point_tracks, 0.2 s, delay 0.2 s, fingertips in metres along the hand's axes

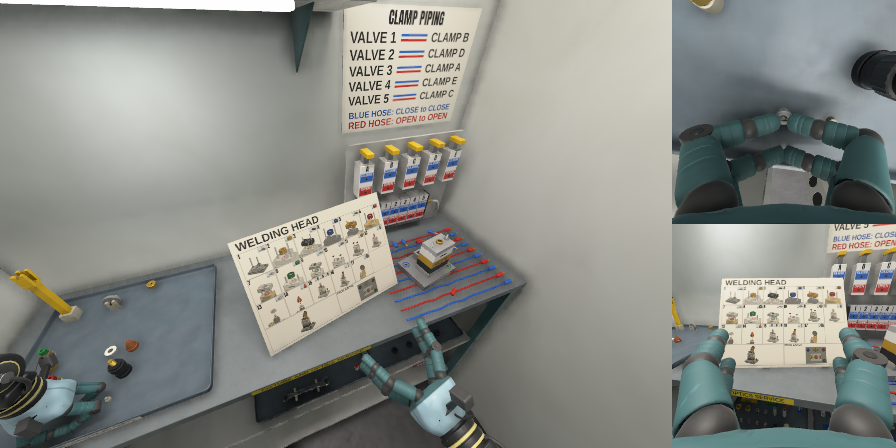R 113 232 447, -51 -59 63, 86 -32 40, 112, tips 19 -66 131, 19 66 131, -19 66 131, -19 -66 131. L -528 400 483, 0 78 62, 86 -32 40, 5, tips 19 10 108, 19 -11 108, -19 -6 108, -19 6 108. Base. Camera 1472, 0 -78 -62
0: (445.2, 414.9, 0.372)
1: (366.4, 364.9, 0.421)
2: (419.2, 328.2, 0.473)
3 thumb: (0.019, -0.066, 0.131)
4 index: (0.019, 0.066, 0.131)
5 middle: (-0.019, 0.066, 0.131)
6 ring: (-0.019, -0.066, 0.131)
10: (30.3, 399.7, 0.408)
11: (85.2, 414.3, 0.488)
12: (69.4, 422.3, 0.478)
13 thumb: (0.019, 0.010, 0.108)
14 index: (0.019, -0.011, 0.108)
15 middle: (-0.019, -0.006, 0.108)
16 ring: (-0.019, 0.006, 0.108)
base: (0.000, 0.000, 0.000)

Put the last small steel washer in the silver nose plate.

0: (445.2, 415.1, 0.371)
1: (366.3, 365.0, 0.420)
2: (419.1, 328.3, 0.473)
10: (26.1, 398.2, 0.403)
11: (80.8, 414.1, 0.481)
12: (68.0, 420.5, 0.473)
13 thumb: (0.019, 0.008, 0.107)
14 index: (0.019, -0.006, 0.105)
15 middle: (-0.019, 0.000, 0.104)
16 ring: (-0.019, 0.000, 0.104)
